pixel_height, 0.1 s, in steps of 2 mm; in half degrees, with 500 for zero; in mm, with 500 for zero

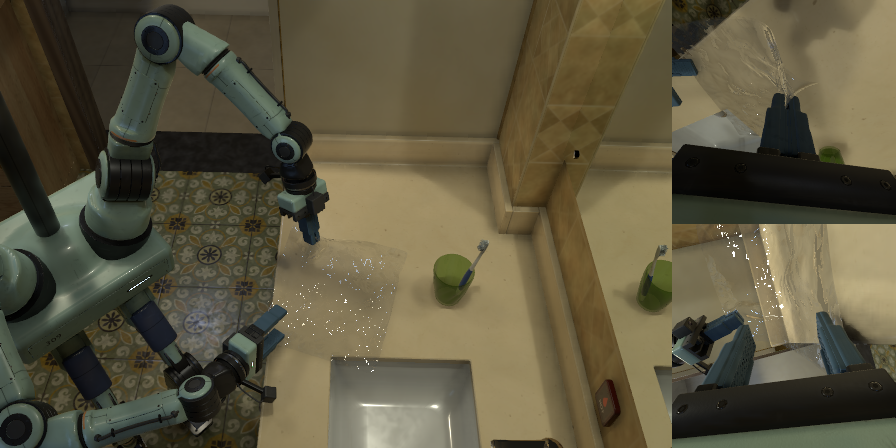R -110 1128 677, 56 19 80, -11 98 -16, 64. L -43 1051 845, 15 95 -26, 69 9 72, 2. Camera 1961, 1 77 64, 100 -1 0

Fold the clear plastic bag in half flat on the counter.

R276325414499500501500 L316233452484500515503
